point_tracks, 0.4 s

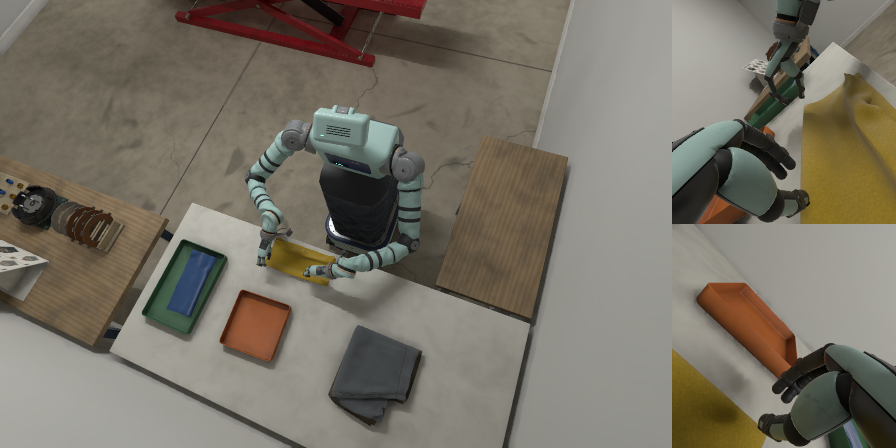R -294 157 1607, -5 61 79, -44 70 -57, 22, tips 13 22 104, 18 57 105, 3 57 105. L -93 206 1568, -23 34 91, 97 9 21, 22, tips 13 -22 104, 18 -57 105, 4 -57 105. Base. Camera 1580, -10 -36 -93
0: (262.4, 243.9, 1.512)
1: (268.0, 256.3, 1.619)
2: (262.6, 263.9, 1.594)
3: (0.013, 0.022, 0.104)
4: (0.018, 0.057, 0.105)
5: (0.003, 0.057, 0.105)
10: (317.8, 265.9, 1.459)
11: (317.4, 273.2, 1.573)
12: (307.3, 272.6, 1.564)
13: (0.013, -0.022, 0.104)
14: (0.018, -0.057, 0.105)
15: (0.004, -0.057, 0.105)
base: (0.000, 0.000, 0.000)

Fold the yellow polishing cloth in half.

0: (261.6, 243.1, 1.514)
1: (267.4, 255.7, 1.620)
2: (262.0, 263.2, 1.596)
4: (0.018, 0.056, 0.105)
10: (316.9, 264.9, 1.459)
11: (316.6, 272.5, 1.573)
12: (306.6, 271.8, 1.564)
base: (-0.001, -0.001, 0.000)
